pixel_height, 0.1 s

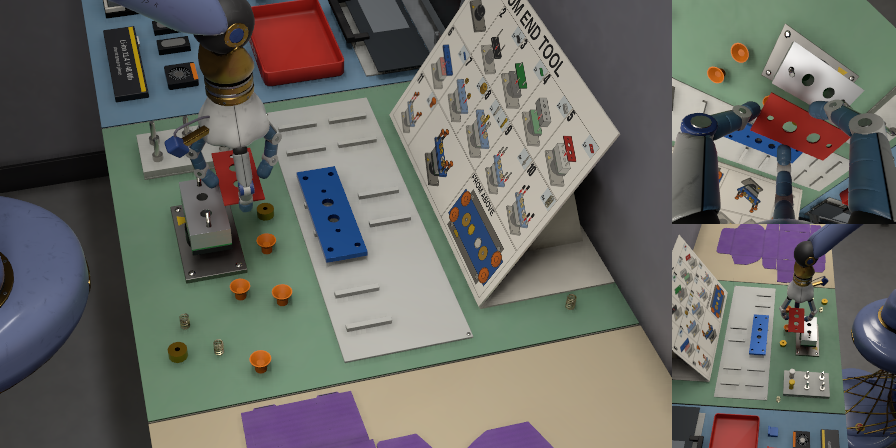R -129 976 1108, 2 100 0, -24 0 97, 61, tips 0 -37 147, 33 19 146, -34 20 146. Base. Camera 1092, 0 69 73, 100 0 0

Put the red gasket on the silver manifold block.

R209184123500500502496t500501500i498499499m503500499 B500500500
